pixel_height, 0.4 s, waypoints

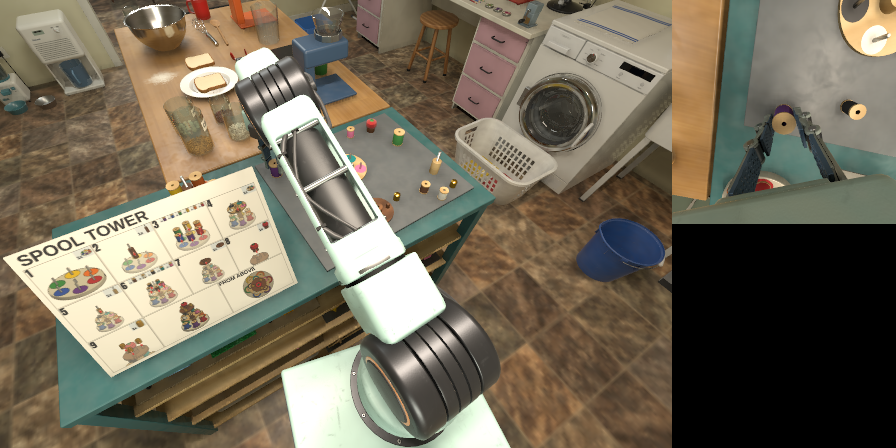R -183 645 684, 0 100 0, 88 0 -48, 35. Base. Head -18 54. Camera 696, 0 81 58, 100 0 0

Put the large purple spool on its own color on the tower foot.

R267156090500500500492 B500500500
